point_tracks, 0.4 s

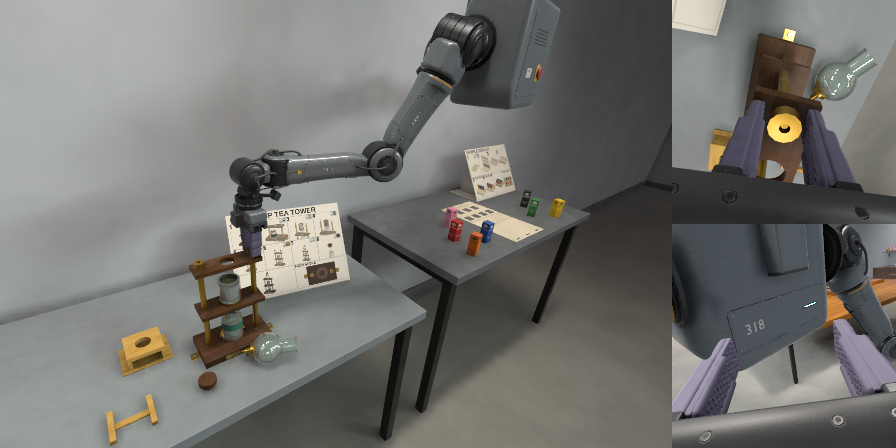R 398 -559 1245, 10 34 -94, -99 -4 -12, 81. L -227 66 927, -5 90 42, 64 36 -68, 34. Base. Camera 757, 5 -90 -42
0: (432.9, 71.1, 1.358)
1: (458.2, 69.9, 1.251)
2: (431.6, 67.2, 1.239)
10: (248.4, 206.3, 0.876)
11: (255.6, 251.6, 0.909)
12: (246.0, 243.4, 0.946)
base: (0.000, 0.000, 0.000)

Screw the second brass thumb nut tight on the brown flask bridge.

0: (432.9, 71.1, 1.358)
1: (458.2, 69.9, 1.251)
2: (431.6, 67.1, 1.239)
10: (248.5, 206.1, 0.876)
11: (254.5, 247.5, 0.927)
12: (246.9, 247.0, 0.927)
